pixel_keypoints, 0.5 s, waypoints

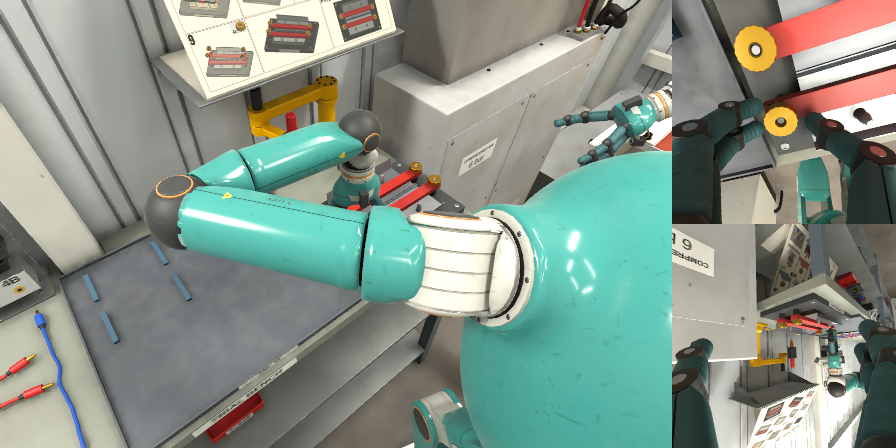R 525 -182 883, -83 36 42, -2 74 -67, 126, tips 0 -75 146, 12 74 147, -12 74 147. L 37 8 818, 0 67 75, 94 -24 22, 37, tips 0 28 146, 12 -27 147, -12 -26 147. Base. Camera 683, 0 -67 -74

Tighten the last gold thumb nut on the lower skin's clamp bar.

R796338500723348500748407500t500500500i500500500m500500500 L519440499520492512514518487t500500500i500500500m500499500
